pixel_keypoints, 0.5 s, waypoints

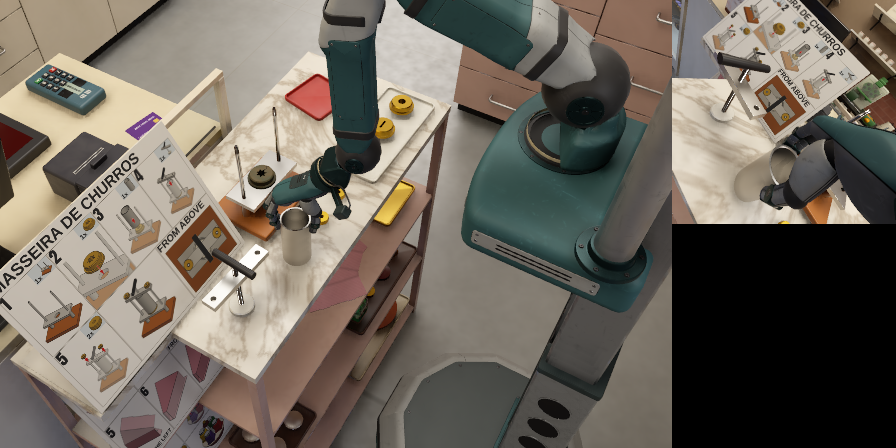R -78 1 1322, 0 62 78, -98 -17 13, 50, tips 15 13 124, 21 78 125, 4 78 125. Base. Camera 1135, 0 -62 -78

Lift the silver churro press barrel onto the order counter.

R455437500472504501444496500t502519497i499488498m501493498 B500500500
